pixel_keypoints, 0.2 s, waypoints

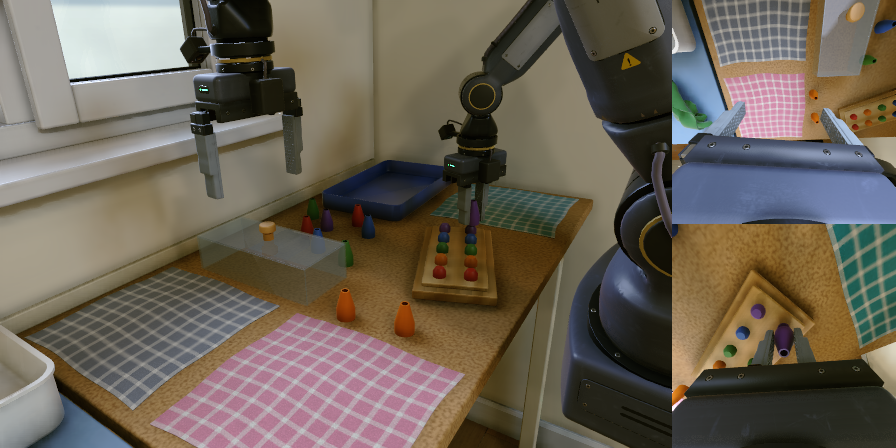R 255 -16 911, 4 93 37, 87 -22 45, 27. L -96 -59 589, 4 93 37, 68 -30 67, 110. Base. Camera 397, -4 -93 -37

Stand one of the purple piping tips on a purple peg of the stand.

R637398503624494504641486501 L409272501
